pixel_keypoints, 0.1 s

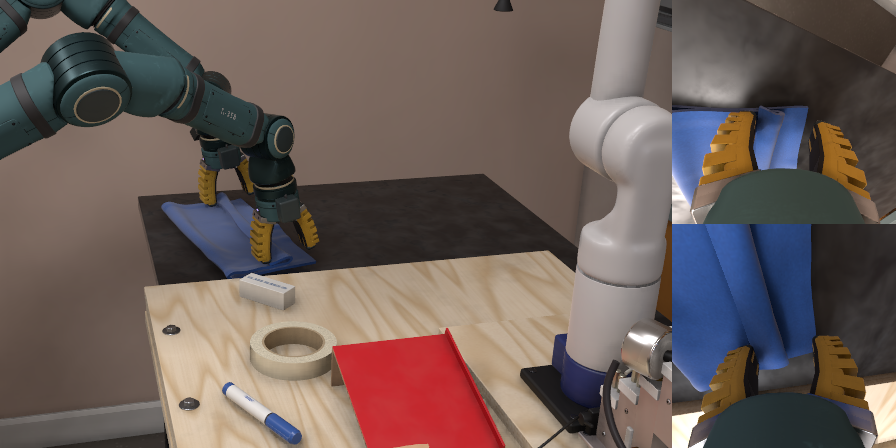R -83 38 1568, 13 89 44, 90 -29 34, 57. L -200 -58 1801, 13 89 44, 89 -30 33, 56. Camera 629, 3 -93 -37

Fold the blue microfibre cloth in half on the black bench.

R439434501430543501469523500 L382364500411444500376460501
